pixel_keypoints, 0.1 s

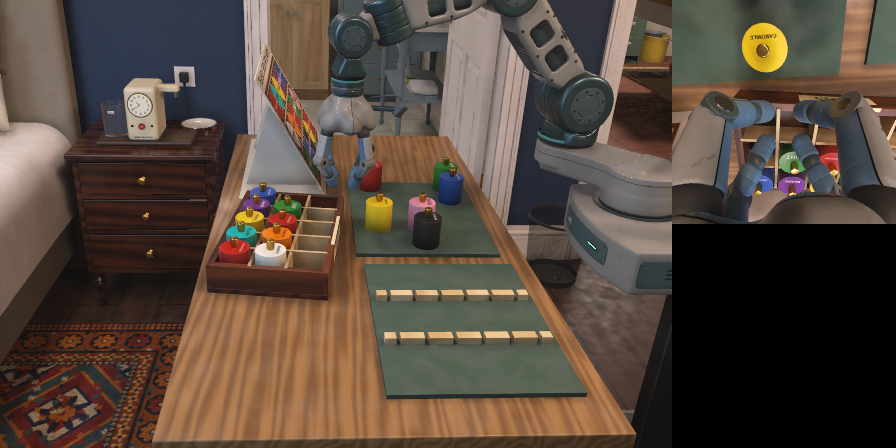R 15 -91 1263, -4 90 43, -73 27 -62, 33, tips 0 -26 157, 27 0 157, 0 26 157, -26 0 157. Base. Camera 585, 2 -90 -43

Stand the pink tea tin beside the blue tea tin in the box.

R535334505543420506521431503t500500500i500500499m500500500r501500499 B500500500
